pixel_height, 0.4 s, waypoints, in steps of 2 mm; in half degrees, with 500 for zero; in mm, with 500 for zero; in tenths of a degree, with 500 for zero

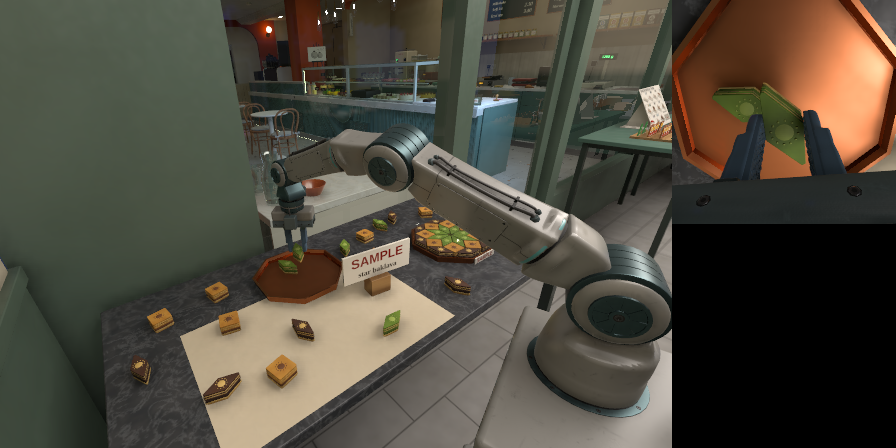R -137 468 816, 1 100 -1, 99 -1 -11, 30. Base. Camera 1415, -3 44 90, 100 6 0

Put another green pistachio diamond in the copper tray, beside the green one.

R296246467501507501496 B500500500
